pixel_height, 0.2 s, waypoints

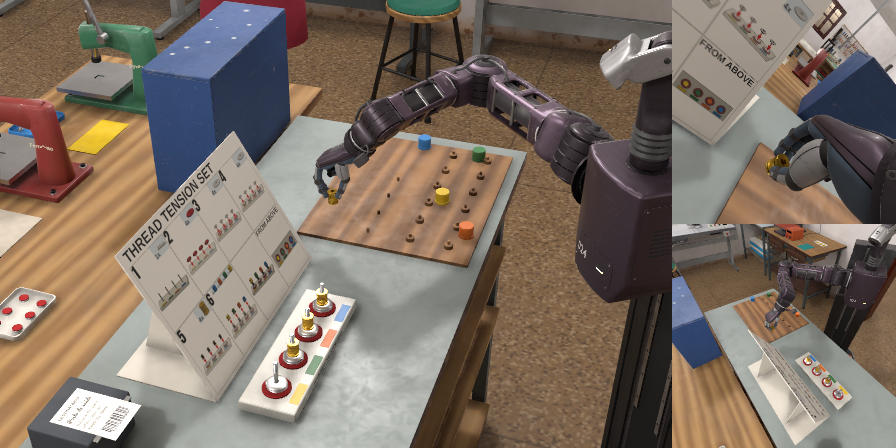R -23 1014 1590, 0 100 0, -91 0 42, 12, tips 12 28 104, 19 51 105, 5 53 105, -9 35 47, -18 35 43. Base. Camera 1127, -1 57 82, 100 2 0

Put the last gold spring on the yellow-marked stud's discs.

R321219117500483500488t501515495i499493498m501492496r500500500l500500500 B500500500
